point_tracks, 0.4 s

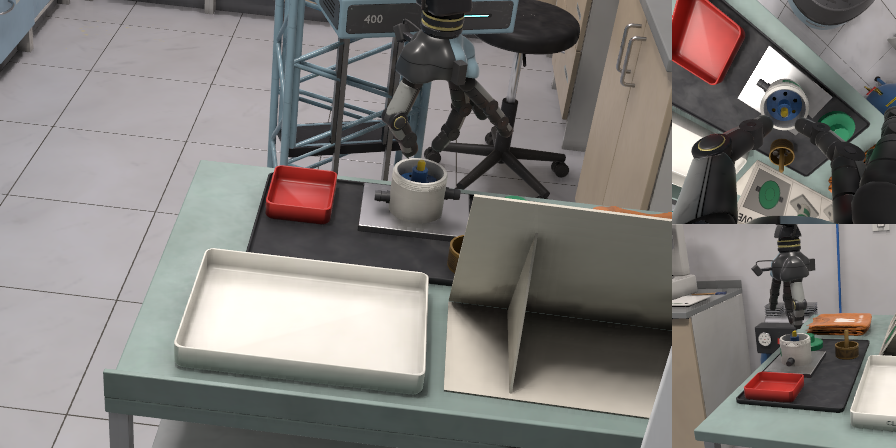R 134 -125 1673, -8 84 54, 88 -19 44, 28, tips 0 -27 175, 30 123 158, 0 25 178, -30 124 158. Camera 920, 8 -84 -54
0: (434.9, 65.7, 1.609)
1: (410.9, 141.8, 1.663)
2: (437.9, 136.6, 1.684)
3: (0.000, -0.027, 0.175)
4: (0.030, 0.123, 0.158)
5: (0.000, 0.025, 0.178)
6: (-0.030, 0.124, 0.158)

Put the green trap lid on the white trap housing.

0: (465.6, 70.5, 1.612)
1: (434.3, 149.2, 1.656)
2: (473.3, 138.3, 1.696)
3: (0.000, -0.043, 0.176)
4: (0.030, 0.125, 0.157)
5: (0.000, 0.041, 0.178)
6: (-0.030, 0.126, 0.155)
